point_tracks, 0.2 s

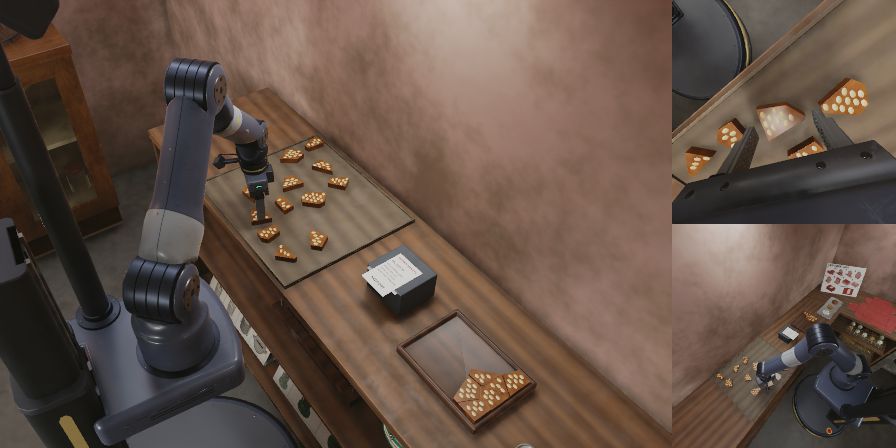R -201 -51 1610, 0 72 69, -26 -67 69, 74. Base. Camera 1130, 0 -72 -69
0: (253.1, 167.0, 1.527)
1: (260.5, 215.4, 1.577)
2: (254.1, 191.8, 1.643)
base: (0.000, 0.000, 0.000)

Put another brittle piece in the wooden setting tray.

0: (253.2, 167.7, 1.528)
1: (260.6, 216.0, 1.578)
2: (254.1, 192.4, 1.644)
